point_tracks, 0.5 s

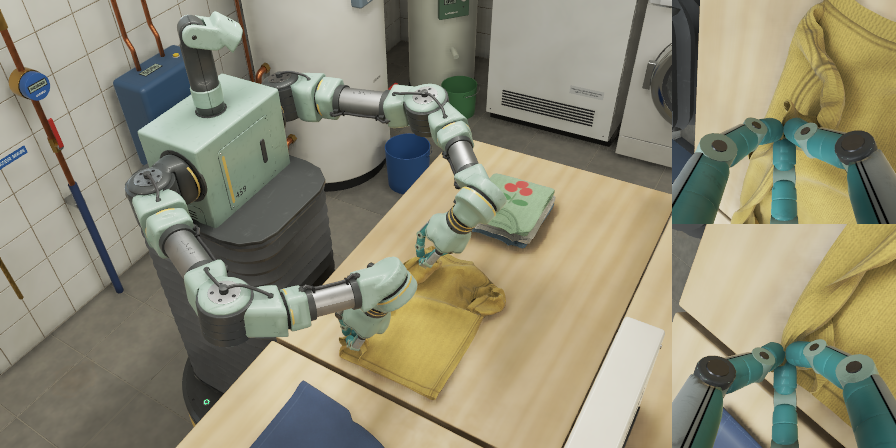R 30 221 1349, -26 50 83, 78 61 -12, 3, tips 0 -8 148, 9 5 147, -8 6 147. L 194 70 1454, -34 49 80, 93 5 36, 3, tips 0 9 147, 7 -5 148, -9 -5 147. Base. Camera 1900, -9 -75 -65
0: (368.1, 309.2, 1.250)
1: (345.7, 328.8, 1.351)
2: (354.5, 335.9, 1.348)
3: (0.000, -0.008, 0.148)
4: (0.009, 0.005, 0.147)
5: (-0.008, 0.006, 0.147)
10: (450.6, 228.4, 1.358)
11: (429.0, 255.3, 1.458)
12: (419.8, 255.0, 1.450)
13: (0.000, 0.009, 0.147)
14: (0.007, -0.005, 0.148)
15: (-0.009, -0.005, 0.147)
base: (0.000, 0.000, 0.000)

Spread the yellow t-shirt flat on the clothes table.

0: (367.8, 311.3, 1.248)
1: (343.6, 327.6, 1.350)
2: (351.2, 334.0, 1.349)
3: (0.000, 0.005, 0.141)
4: (-0.005, -0.003, 0.139)
5: (0.005, -0.003, 0.139)
10: (451.0, 229.1, 1.357)
11: (424.6, 252.2, 1.458)
12: (416.8, 251.7, 1.450)
13: (0.000, -0.003, 0.141)
14: (-0.009, 0.005, 0.138)
15: (0.005, 0.003, 0.139)
